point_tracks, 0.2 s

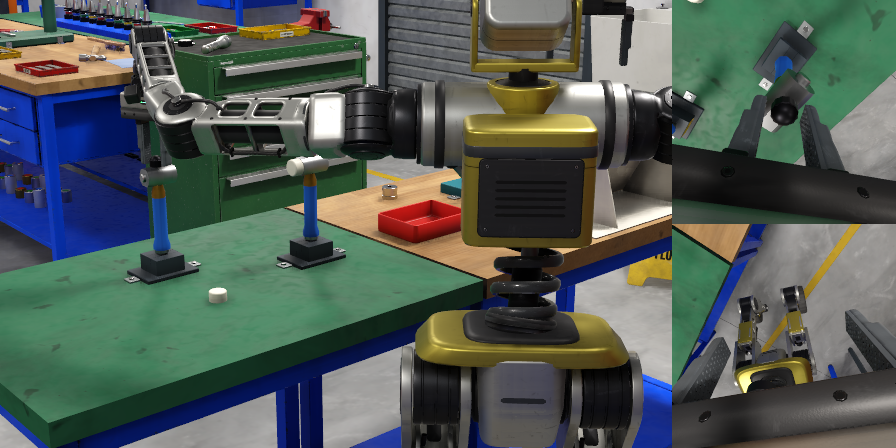R 416 -276 1793, 1 95 30, 100 1 -8, 110. L -327 -120 1963, 1 95 30, -89 -13 44, 34. Base. Camera 689, -1 -95 -30
0: (589.7, -16.6, 1.757)
1: (545.8, 56.9, 1.798)
2: (625.1, 57.0, 1.788)
10: (151.1, 91.6, 1.927)
11: (143.2, 155.5, 1.974)
12: (167.3, 158.4, 1.951)
base: (0.000, 0.000, 0.000)

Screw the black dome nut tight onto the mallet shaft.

10: (151.1, 91.6, 1.927)
11: (150.6, 156.4, 1.967)
12: (159.6, 157.4, 1.958)
